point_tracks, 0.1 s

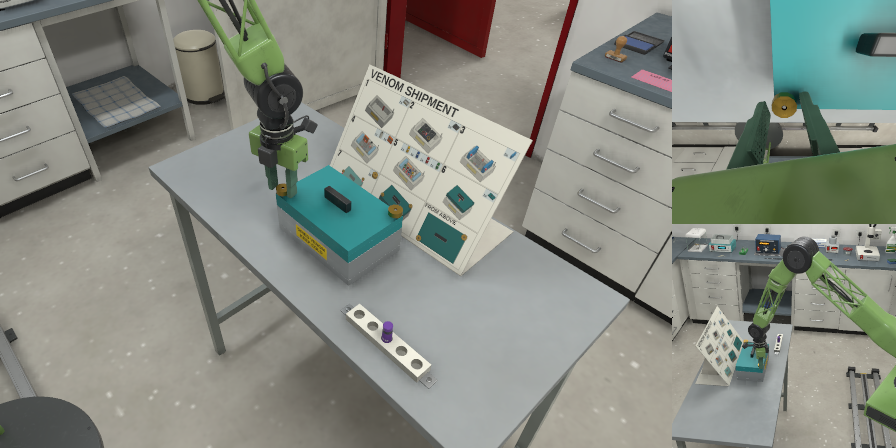R -112 -70 1110, 0 73 68, 84 37 -40, 39. Base. Camera 818, -1 -73 -68
0: (277.4, 142.4, 1.028)
1: (270.9, 185.0, 1.122)
2: (293.1, 194.7, 1.098)
base: (0.000, 0.000, 0.000)

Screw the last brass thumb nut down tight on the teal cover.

0: (276.4, 132.9, 1.013)
1: (269.9, 176.9, 1.107)
2: (292.4, 186.6, 1.083)
